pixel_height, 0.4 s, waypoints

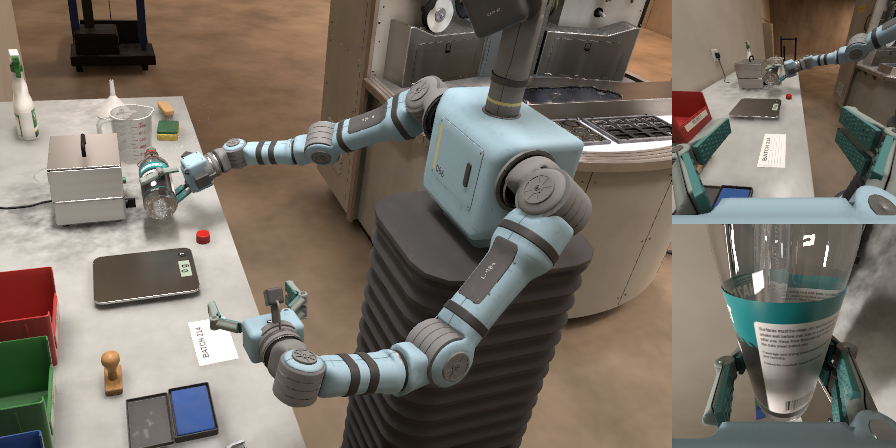R -376 758 1294, -81 28 -51, 20 96 21, 70. L -83 658 801, -38 18 91, 92 0 39, 120. Camera 870, 5 53 85, 100 -9 0

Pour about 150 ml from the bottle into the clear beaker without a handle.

R152191115500500500494 L250298212500500500500
